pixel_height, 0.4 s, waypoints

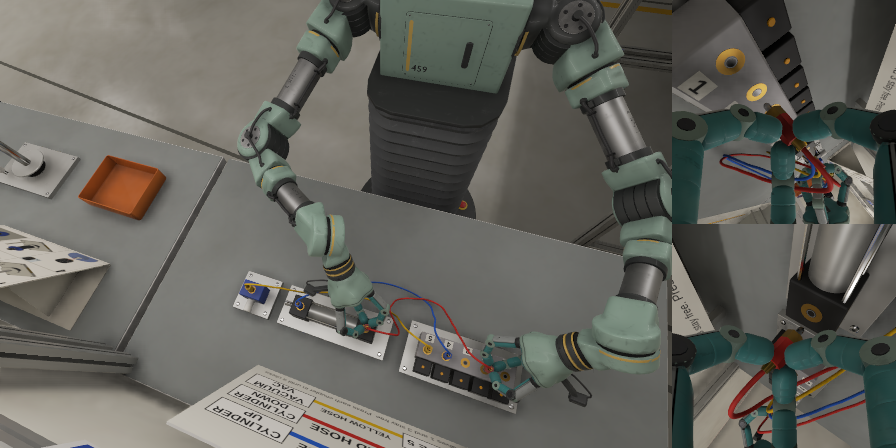R -21 782 117, 29 76 -59, 65 30 70, 11, tips 0 -17 132, 8 5 131, -12 7 132. L 219 782 32, -64 76 -12, -16 -29 -94, 11, tips 0 16 132, 10 -5 132, -12 -8 133. Base. Camera 883, -10 90 42, 99 11 0

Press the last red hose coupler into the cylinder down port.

R365326085499498502489t500504497i500500500m504494495 L487368085499502499489t500496498i500500501m505507495 B500500500
